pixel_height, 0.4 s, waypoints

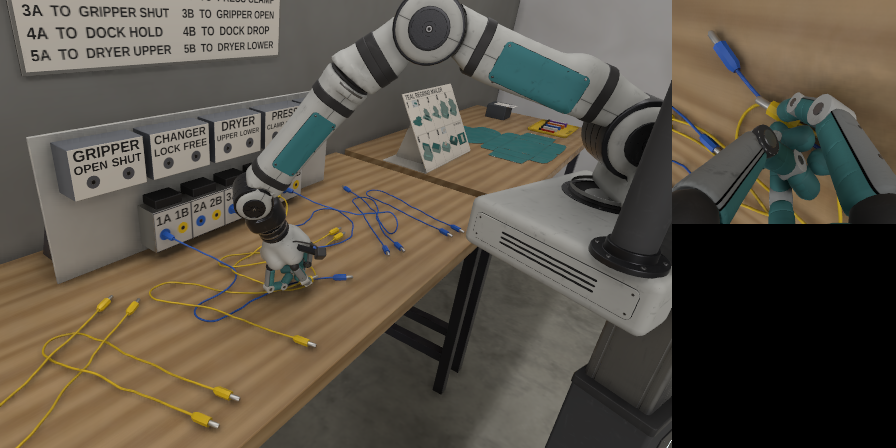R -21 568 863, 40 87 31, -91 41 3, 28, tips 0 29 98, 8 -7 145, 16 22 108, -9 5 145, 14 5 119. Base. Camera 593, 4 45 89, 100 -9 0

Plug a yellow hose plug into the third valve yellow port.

R301248086492475504498t500499502i485510488m500500500r515489488l501501498 B500500500
